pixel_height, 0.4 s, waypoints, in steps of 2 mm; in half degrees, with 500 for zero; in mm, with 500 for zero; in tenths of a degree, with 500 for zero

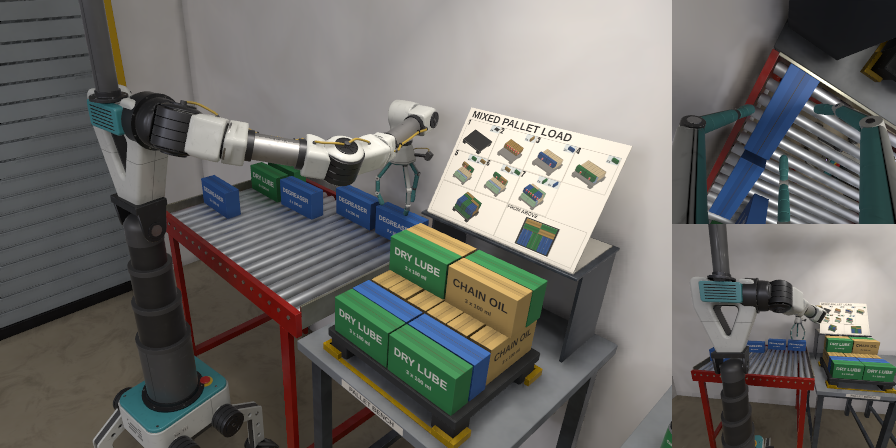R 201 720 1527, 2 100 1, -75 2 -66, 102, tips 0 -57 200, 50 29 200, -50 28 200. Base. Camera 1674, 0 46 89, 100 0 0

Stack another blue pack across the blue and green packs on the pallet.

R399219448500501500499i500500500m500500500 B500500500
